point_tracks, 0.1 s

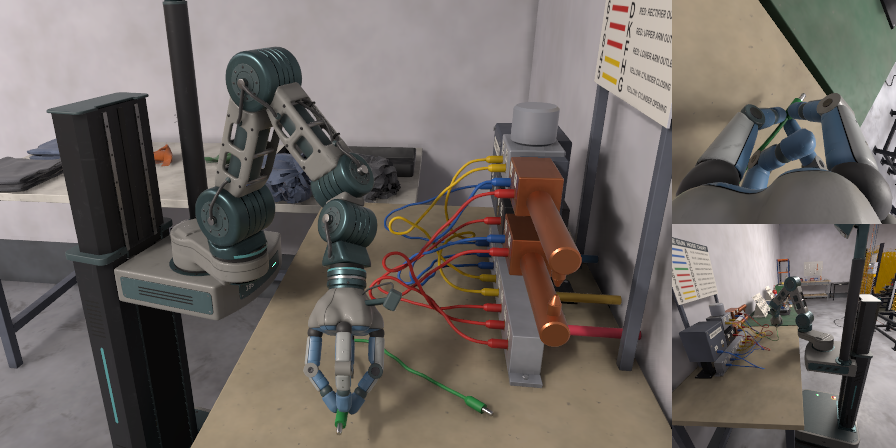R 13 251 824, -2 96 -28, -100 0 7, 3, tips 0 -9 159, 21 0 155, 0 13 157, 23 0 98. Base. Camera 601, -2 -93 -38
0: (345.2, 314.9, 0.858)
1: (351.9, 399.6, 0.823)
2: (335.9, 399.3, 0.825)
3: (0.000, -0.009, 0.159)
4: (0.021, 0.000, 0.155)
5: (0.000, 0.013, 0.157)
6: (0.023, 0.000, 0.098)
base: (0.000, 0.000, 0.000)

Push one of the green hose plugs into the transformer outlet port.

0: (329.9, 291.8, 0.851)
1: (338.2, 375.8, 0.829)
2: (324.3, 376.0, 0.829)
3: (0.000, 0.001, 0.153)
4: (0.019, 0.000, 0.154)
5: (0.000, 0.002, 0.151)
6: (0.023, 0.000, 0.099)
